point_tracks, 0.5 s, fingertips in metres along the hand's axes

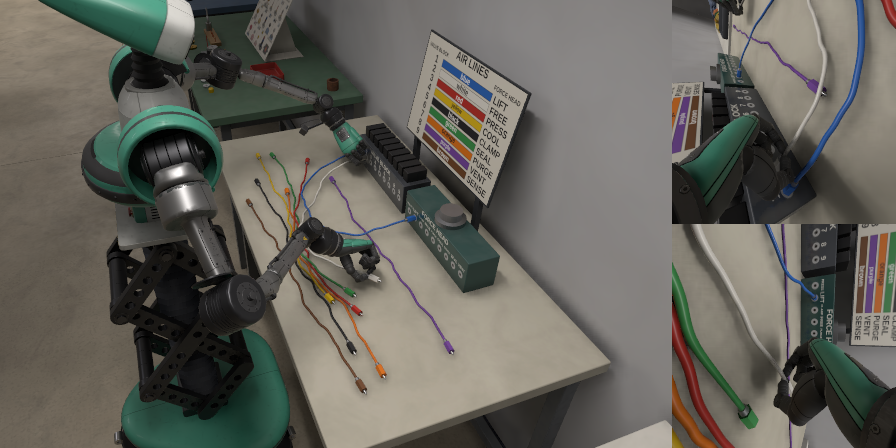R 88 137 1395, 53 84 15, 59 -49 65, 0, tips 17 35 106, 19 56 108, 6 44 69, -10 40 61, -21 39 56. L 75 -212 1824, 50 47 73, -31 -69 65, 0, tips 18 -36 107, 19 -55 109, 7 -45 63, -10 -43 56, -22 -42 51. Base. Camera 982, 0 -79 -61
0: (344.8, 237.6, 1.377)
1: (367.4, 278.9, 1.388)
2: (371.6, 274.6, 1.401)
3 thumb: (0.017, 0.035, 0.106)
4 index: (0.019, 0.056, 0.108)
5 middle: (0.006, 0.044, 0.069)
6 ring: (-0.010, 0.040, 0.061)
7 little: (-0.021, 0.039, 0.056)
10: (339.8, 138.6, 1.736)
11: (356.5, 157.6, 1.830)
12: (358.5, 161.3, 1.817)
13 thumb: (0.018, -0.036, 0.107)
14 index: (0.019, -0.055, 0.109)
15 middle: (0.007, -0.045, 0.063)
16 ring: (-0.010, -0.043, 0.056)
17 little: (-0.022, -0.042, 0.051)
base: (0.000, 0.000, 0.000)

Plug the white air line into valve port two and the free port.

0: (355.6, 224.4, 1.382)
1: (382.1, 260.2, 1.414)
2: (383.7, 255.3, 1.430)
3 thumb: (0.018, 0.040, 0.103)
4 index: (0.019, 0.050, 0.105)
5 middle: (0.006, 0.044, 0.064)
6 ring: (-0.009, 0.041, 0.058)
7 little: (-0.021, 0.040, 0.052)
10: (340.5, 138.3, 1.737)
11: (357.2, 157.4, 1.831)
12: (359.2, 161.1, 1.818)
13 thumb: (0.018, -0.045, 0.102)
14 index: (0.021, -0.046, 0.103)
17 little: (-0.021, -0.042, 0.051)
